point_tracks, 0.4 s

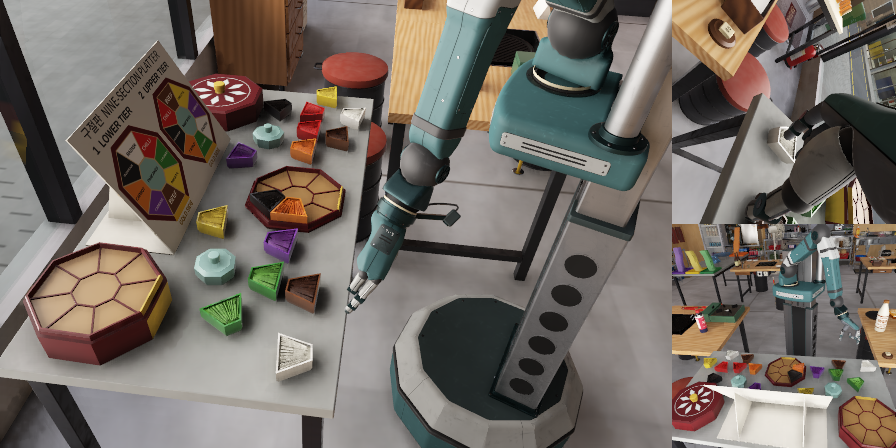R 44 107 905, -30 59 75, -41 63 -66, 54, tips 15 0 125, 15 94 126, 6 44 74. Base. Camera 793, 3 -75 -67
0: (386.4, 246.8, 0.814)
1: (368.5, 270.7, 0.929)
2: (352.0, 301.7, 0.880)
3: (0.015, 0.000, 0.125)
4: (0.015, 0.094, 0.126)
5: (0.006, 0.044, 0.074)
base: (0.000, 0.000, 0.000)

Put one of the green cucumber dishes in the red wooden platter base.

0: (385.6, 246.3, 0.815)
1: (367.9, 270.3, 0.930)
2: (351.4, 301.3, 0.881)
3: (0.014, -0.001, 0.125)
base: (0.001, 0.000, -0.154)
